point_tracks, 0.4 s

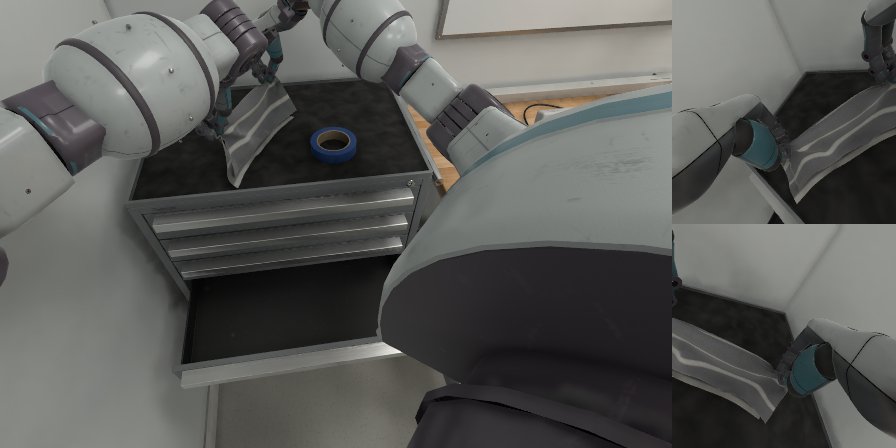R -171 -369 887, -2 63 78, -91 -34 25, 0, tips 22 55 150, 29 70 154, 6 65 152. L -251 -200 748, -1 60 80, 89 37 -27, 0, tips 25 -57 150, 30 -74 156, 5 -63 152. Camera 1518, 0 -64 -77
0: (259.5, 23.6, 0.794)
1: (269.9, 75.8, 0.884)
2: (263.0, 74.0, 0.889)
3: (0.022, 0.055, 0.150)
4: (0.029, 0.070, 0.154)
5: (0.006, 0.065, 0.152)
10: (198.3, 74.6, 0.652)
11: (219.3, 129.3, 0.746)
12: (211.6, 126.5, 0.751)
13: (0.025, -0.057, 0.150)
14: (0.030, -0.074, 0.156)
15: (0.005, -0.063, 0.152)

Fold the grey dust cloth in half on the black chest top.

0: (258.3, 21.1, 0.791)
1: (271.8, 74.3, 0.878)
2: (264.9, 73.0, 0.884)
3: (0.026, 0.082, 0.136)
4: (0.029, 0.046, 0.143)
5: (0.006, 0.058, 0.148)
10: (203.2, 73.1, 0.646)
11: (227.3, 128.8, 0.737)
12: (219.5, 126.8, 0.743)
13: (0.027, -0.084, 0.136)
14: (0.029, -0.044, 0.143)
15: (0.006, -0.056, 0.149)
